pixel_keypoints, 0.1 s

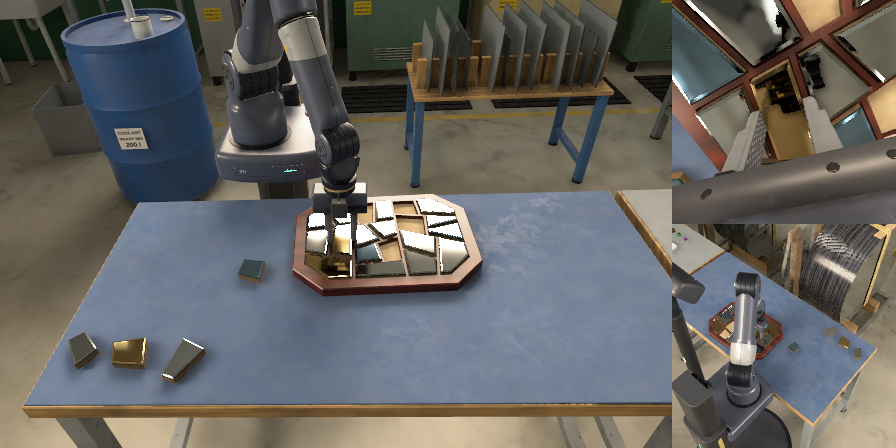R 13 22 1061, 5 78 63, 100 0 -7, 39. Base. Camera 722, -5 -78 -63

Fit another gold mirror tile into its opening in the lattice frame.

R503446500488513501521513500 B500500500
